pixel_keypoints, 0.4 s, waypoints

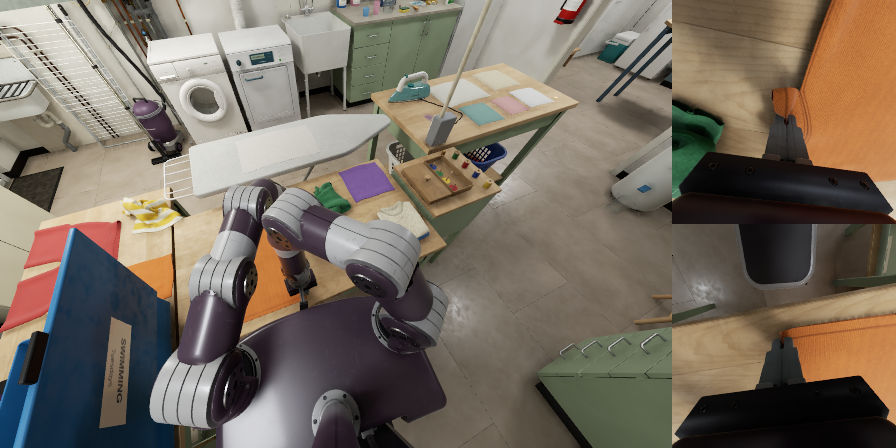R -115 244 814, -1 55 83, -91 34 -23, 4. L -175 32 945, 0 55 83, -91 34 -22, 4. Base. Camera 1639, 0 -55 -83

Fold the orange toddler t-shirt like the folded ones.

R474575511479591508476593511 L461481500464505505467505502
